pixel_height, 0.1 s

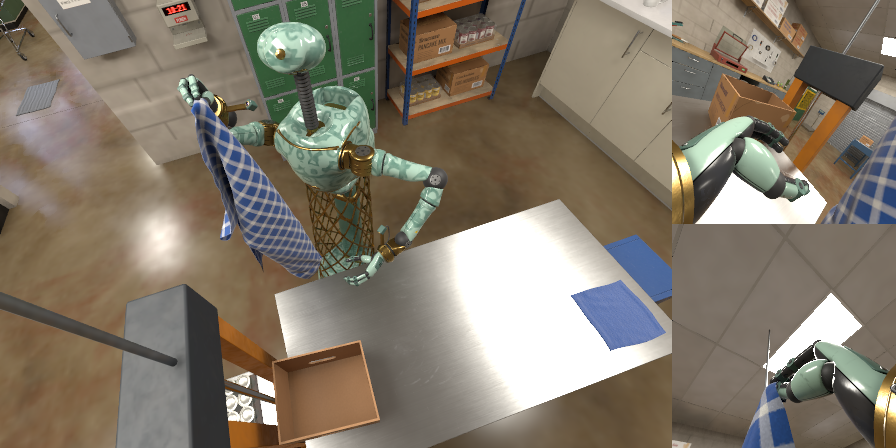R -302 339 524, 32 -31 -90, -39 -90 17, 0, tips 11 33 105, 18 41 105, 4 37 105. L -65 937 446, -97 24 9, 10 0 100, 50, tips 12 -8 104, 18 -71 105, 4 -70 105. Camera 1122, -9 83 55, 99 11 0

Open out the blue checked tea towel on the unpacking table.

R194098783t504525489i498485492m501494496 Lt500500500i499499500m500500500
